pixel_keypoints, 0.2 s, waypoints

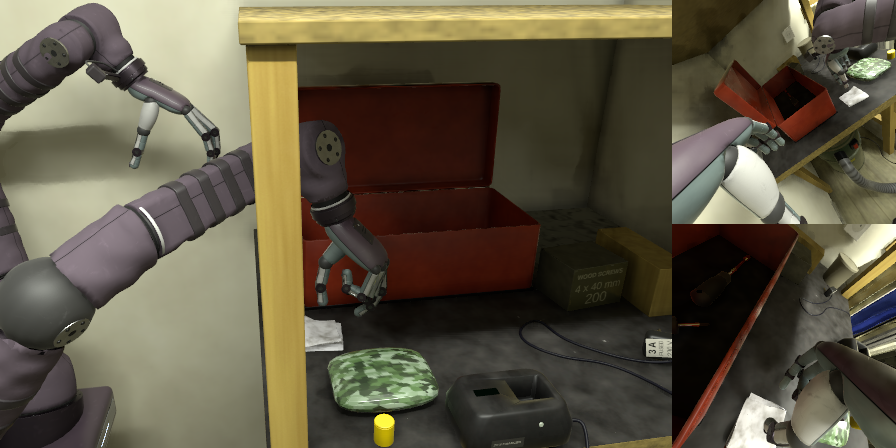R 10 122 847, -28 88 38, 96 28 3, 25, tips 15 13 139, 15 70 140, 7 35 80, -9 32 70, -22 32 63. L -295 -113 993, 0 93 38, -99 6 -15, 114, tips 15 24 137, 21 -109 141, 4 -109 141, -13 -110 136, -28 -111 118. Camera 493, 0 -92 -38

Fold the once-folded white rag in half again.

R515506491489606499513616491t500500500i500500500m500500500r500500500l500501499 L329305500299408500375403500
